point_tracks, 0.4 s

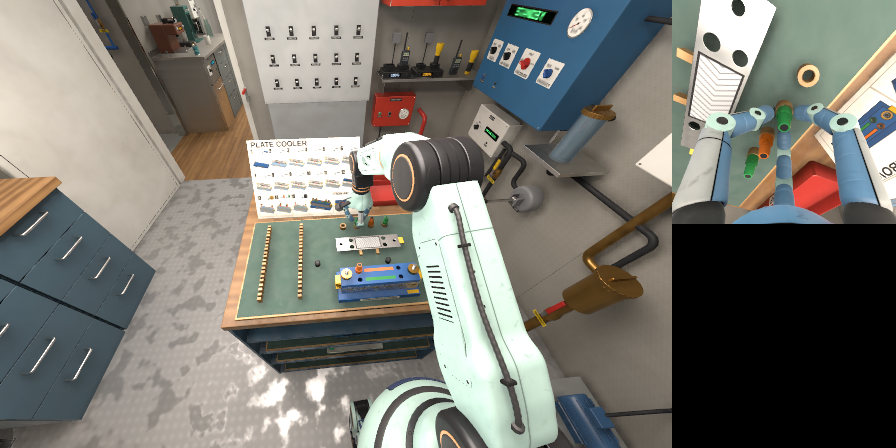R 81 -15 848, 0 66 75, -9 -75 66, 28, tips 0 -22 146, 19 11 147, -19 11 147. Base. Head -5 49. Camera 680, 0 -66 -75
0: (359.0, 195.1, 0.758)
1: (357.5, 223.7, 0.832)
2: (355.6, 214.5, 0.864)
3: (0.000, -0.022, 0.146)
4: (0.019, 0.011, 0.147)
5: (-0.019, 0.011, 0.147)
base: (0.000, 0.000, 0.000)
head: (-0.080, 0.849)

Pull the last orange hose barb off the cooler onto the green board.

0: (360.4, 182.4, 0.718)
1: (358.7, 213.8, 0.792)
2: (356.6, 204.4, 0.823)
